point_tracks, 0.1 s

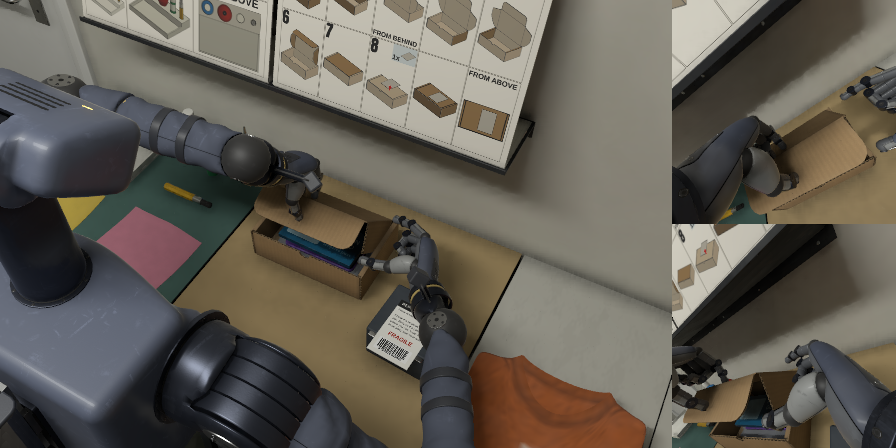R 81 29 1287, -72 -27 64, 61 -70 38, 58, tips 15 -3 124, 15 96 125, 6 44 74, -10 40 66, -21 39 59. L -51 -36 1301, 10 66 75, -49 69 -54, 24, tips 15 -20 125, 15 -74 125, 6 -43 74, -10 -40 66, -21 -39 59. Base. Camera 1135, -2 -65 -76
0: (437.7, 260.9, 1.210)
1: (368.5, 255.8, 1.272)
2: (394.9, 223.8, 1.302)
3: (0.015, -0.003, 0.124)
4: (0.015, 0.096, 0.125)
5: (0.006, 0.044, 0.074)
6: (-0.010, 0.040, 0.066)
7: (-0.021, 0.039, 0.059)
10: (296.5, 152.3, 1.211)
11: (299.3, 210.8, 1.289)
12: (312.0, 193.9, 1.313)
13: (0.015, -0.020, 0.125)
14: (0.015, -0.074, 0.125)
15: (0.006, -0.043, 0.074)
16: (-0.010, -0.040, 0.066)
17: (-0.021, -0.039, 0.059)
base: (0.000, 0.000, 0.000)

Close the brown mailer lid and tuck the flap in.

0: (445.6, 263.8, 1.198)
1: (375.3, 258.2, 1.260)
2: (401.8, 225.9, 1.289)
3: (0.015, -0.002, 0.124)
4: (0.015, 0.096, 0.126)
6: (-0.010, 0.041, 0.066)
10: (294.8, 155.0, 1.211)
11: (299.3, 211.7, 1.292)
12: (311.7, 194.5, 1.314)
14: (0.014, -0.073, 0.125)
15: (0.006, -0.044, 0.074)
16: (-0.010, -0.040, 0.065)
